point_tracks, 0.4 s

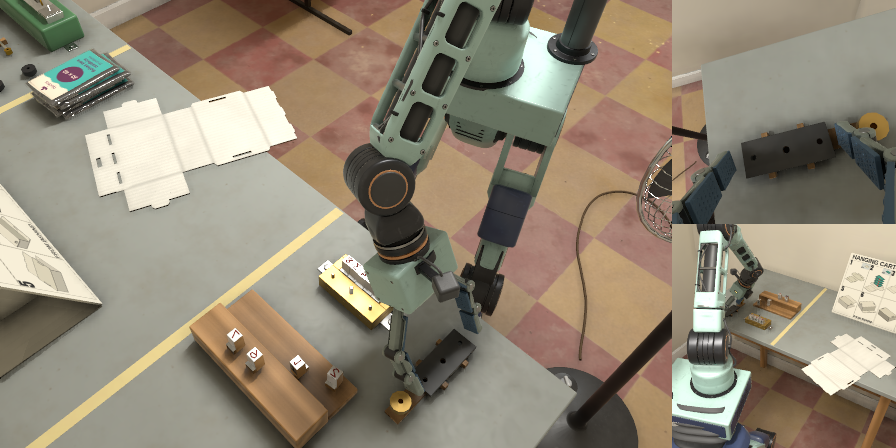R 145 174 777, 35 80 49, -71 57 -42, 112. Base. Camera 1557, 0 -61 -79
0: (417.5, 285.5, 0.719)
1: (472.2, 320.9, 0.805)
2: (410.4, 385.9, 0.749)
base: (0.000, 0.000, 0.000)

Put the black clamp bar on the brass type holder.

0: (419.2, 289.1, 0.722)
1: (473.4, 324.2, 0.808)
2: (412.0, 389.0, 0.752)
